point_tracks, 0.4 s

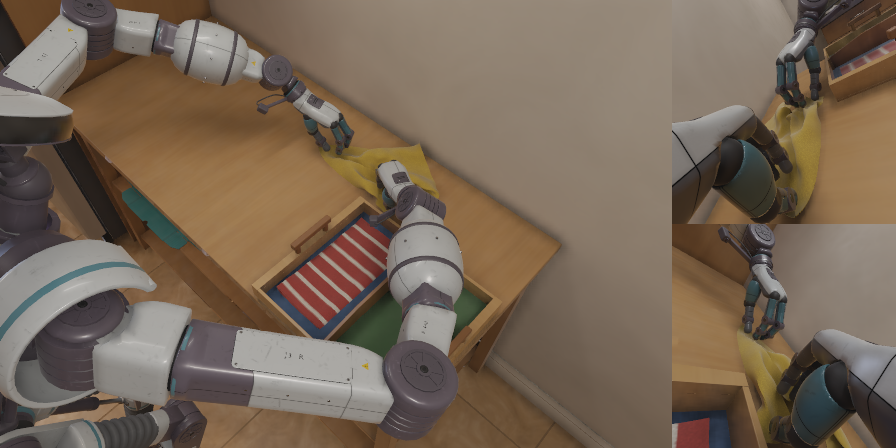R 128 -81 1397, -6 25 97, -17 -96 24, 31, tips 22 32 153, 29 83 154, 6 84 155. L -9 -215 1501, 25 65 72, -89 -14 44, 20, tips 22 -38 153, 30 -78 155, 6 -78 154. Base. Camera 1114, -1 -59 -81
0: (392.0, 176.0, 1.281)
1: (386.6, 200.9, 1.391)
2: (382.9, 182.4, 1.403)
3: (0.022, 0.032, 0.153)
4: (0.029, 0.083, 0.154)
5: (0.006, 0.084, 0.155)
10: (319.9, 110.9, 1.415)
11: (325.4, 144.9, 1.510)
12: (338.1, 146.0, 1.493)
13: (0.022, -0.038, 0.153)
14: (0.030, -0.078, 0.155)
15: (0.006, -0.078, 0.154)
base: (0.000, 0.000, 0.000)

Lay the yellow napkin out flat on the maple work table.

0: (376.3, 165.7, 1.305)
1: (372.5, 192.2, 1.414)
2: (368.7, 173.2, 1.428)
3: (0.023, 0.029, 0.154)
10: (304.5, 102.6, 1.440)
11: (312.2, 136.8, 1.534)
12: (326.0, 137.3, 1.512)
13: (0.020, -0.032, 0.155)
